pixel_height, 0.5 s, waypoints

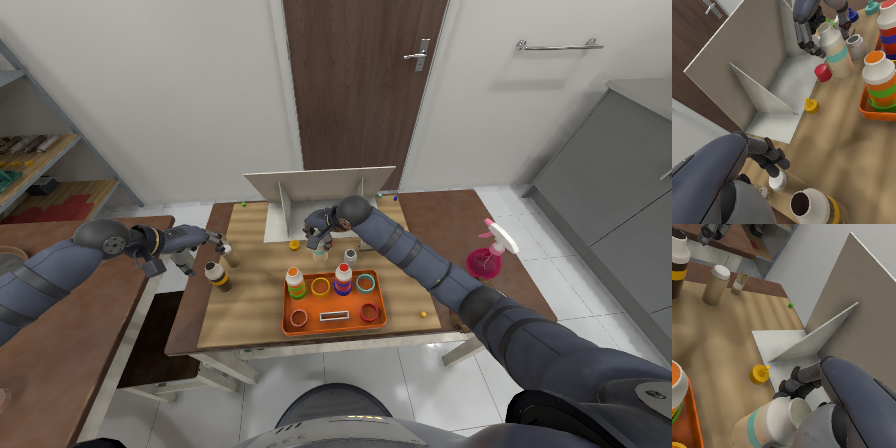R -47 570 405, 0 100 0, -71 0 71, 38, tips 15 19 124, 24 72 126, 6 72 125, -10 40 58, -21 40 53. L -332 540 326, -1 100 -1, -57 -1 -82, 66, tips 15 -7 124, 24 -87 125, 6 -87 125, -10 -40 66, -22 -39 59. Base. Camera 701, 0 77 64, 100 0 0

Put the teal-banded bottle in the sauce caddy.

R348233163499503500485t501522495i499489498m500490497r499502498l500502497 L205259161500500500501t500500500i500500500m500500500r500500500l500500500 B500500500
